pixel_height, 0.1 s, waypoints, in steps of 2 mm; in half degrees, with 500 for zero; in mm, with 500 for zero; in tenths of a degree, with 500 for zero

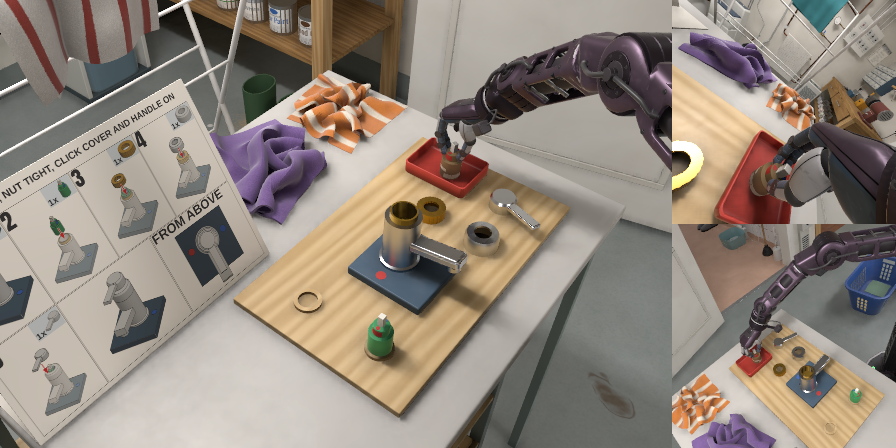R 207 751 928, 0 100 0, -66 0 75, 16, tips 13 23 104, 20 52 105, 6 52 105, -9 36 47, -18 35 42. Base. Camera 1683, 1 71 71, 100 -1 0

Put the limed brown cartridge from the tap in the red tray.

R453148467500499499505t500496500i500504500m500503500r500500500l501499501 B500500500
